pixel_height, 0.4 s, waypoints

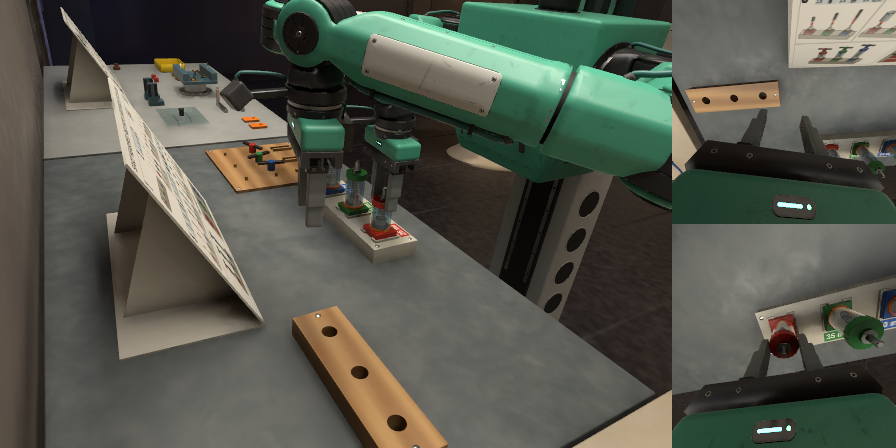R 112 358 765, 0 100 0, -41 0 91, 41. L -14 268 537, 0 100 0, -22 0 97, 49. Base. Camera 453, 3 48 88, 100 -7 0

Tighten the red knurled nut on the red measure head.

R383198094500610500460 L309205185500499501500 B500500500
